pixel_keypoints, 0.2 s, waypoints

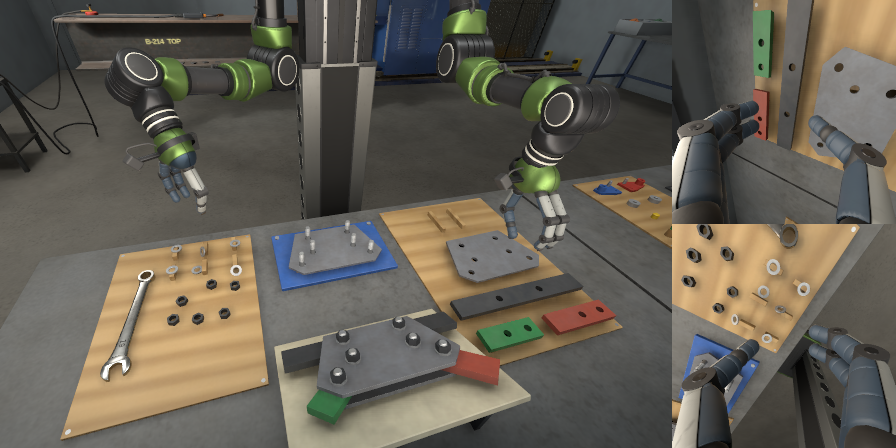R -304 -50 658, -4 78 63, -79 -41 46, 55, tips 0 -37 146, 12 35 146, -12 35 146. L 371 23 611, 7 97 25, -26 -22 94, 55, tips 0 37 146, 12 -35 146, -12 -35 146. Base. Camera 537, 4 -77 -63

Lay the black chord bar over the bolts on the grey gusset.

R338387495366477494343455498t500500500i500500501m500500500 L696429496676514493706528502i500500500m500500500 B529501499
